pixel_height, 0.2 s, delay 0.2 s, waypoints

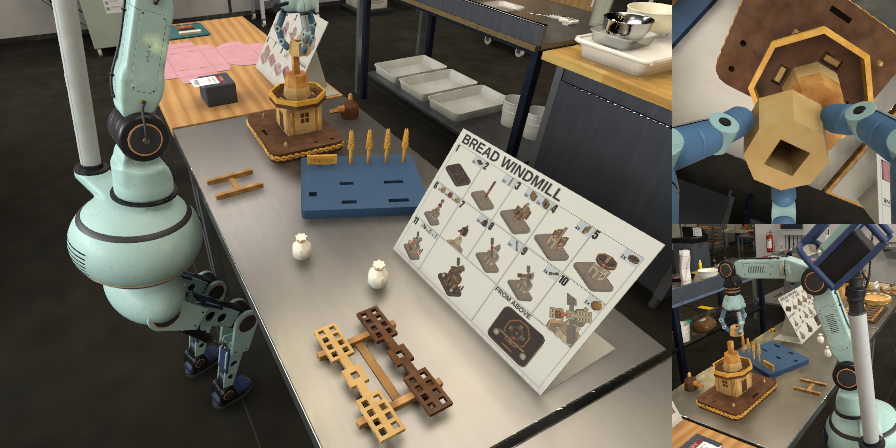R -100 395 1317, -1 100 -1, -41 1 91, 50, tips 0 -31 147, 30 18 147, -30 17 146. Base. Camera 690, 0 61 79, 100 0 0

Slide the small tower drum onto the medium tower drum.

R293043287501499500486t500505499i495497498m505496498 B500500500
